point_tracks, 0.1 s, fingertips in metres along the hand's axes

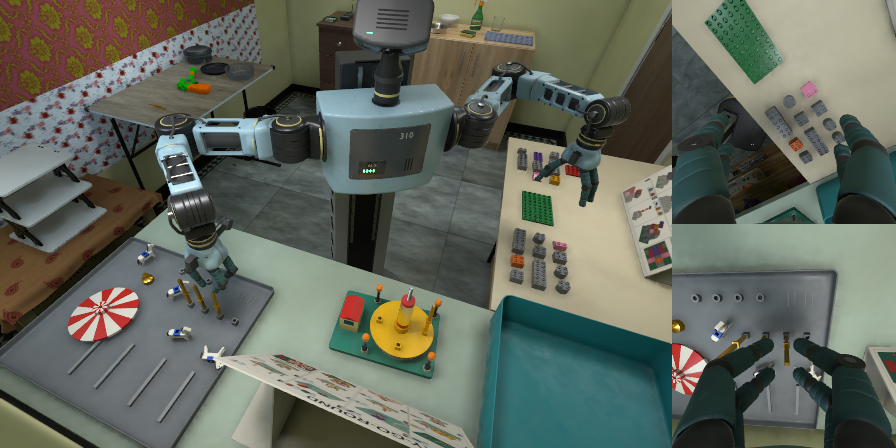R -280 128 812, -7 71 70, 92 32 -23, 19, tips 19 -18 131, 19 18 131, -19 18 131, -19 -18 131. L 636 -103 983, -1 73 68, 54 58 -61, 112, tips 19 66 131, 19 -66 131, -19 -66 131, -19 66 131. Base. Camera 1575, 1 -73 -69
0: (203.0, 243.8, 0.727)
1: (205.9, 275.5, 0.816)
2: (220.3, 281.6, 0.807)
3 thumb: (0.019, -0.018, 0.131)
4 index: (0.019, 0.018, 0.131)
5 middle: (-0.019, 0.018, 0.131)
6 ring: (-0.019, -0.018, 0.131)
10: (584.6, 148.4, 0.901)
11: (586.1, 198.9, 0.943)
12: (542.0, 174.3, 1.023)
13 thumb: (0.019, 0.066, 0.131)
14 index: (0.019, -0.066, 0.131)
15 middle: (-0.019, -0.066, 0.131)
16 ring: (-0.019, 0.066, 0.131)
base: (0.000, 0.000, 0.000)

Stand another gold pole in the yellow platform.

0: (203.5, 244.8, 0.730)
1: (206.5, 276.3, 0.819)
2: (221.0, 282.4, 0.809)
5 middle: (-0.019, 0.018, 0.132)
6 ring: (-0.019, -0.018, 0.132)
10: (584.6, 148.4, 0.901)
11: (586.1, 198.9, 0.943)
12: (542.1, 174.3, 1.023)
